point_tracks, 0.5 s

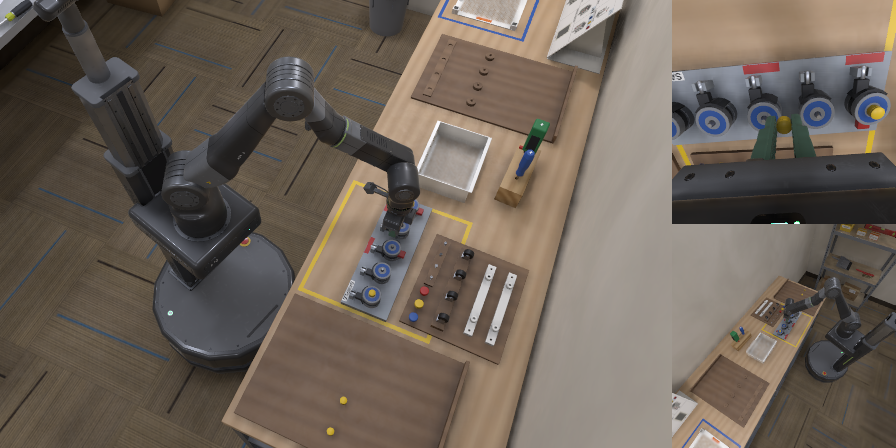R 162 15 1506, -1 50 86, 40 -79 46, 17. Base. Camera 2189, 0 -50 -86
0: (398.0, 205.4, 1.403)
1: (390.9, 233.6, 1.498)
2: (395.6, 223.2, 1.515)
base: (0.000, 0.000, 0.000)

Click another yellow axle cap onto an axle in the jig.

0: (406.9, 196.1, 1.440)
1: (400.3, 222.8, 1.538)
2: (403.6, 215.3, 1.550)
